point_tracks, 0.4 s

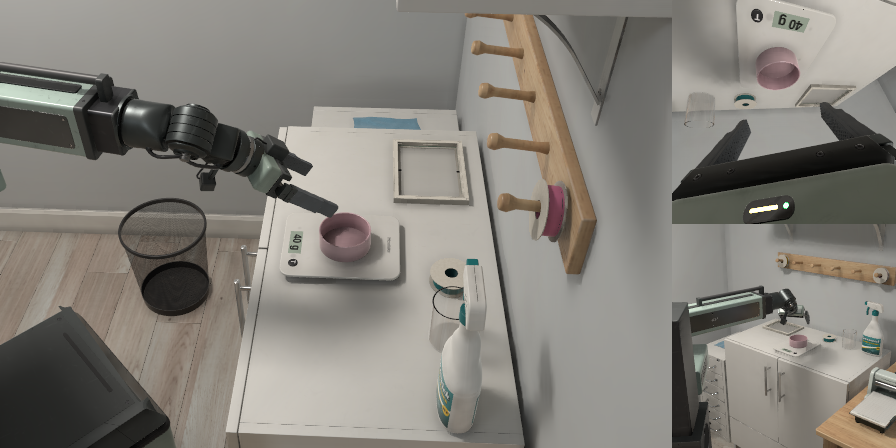R -35 -62 1274, 70 29 65, -38 -62 69, 110. Camera 992, 0 -74 -68
0: (261.0, 162.5, 1.196)
1: (328.8, 209.7, 1.229)
2: (301.7, 165.2, 1.319)

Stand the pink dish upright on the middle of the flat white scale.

done
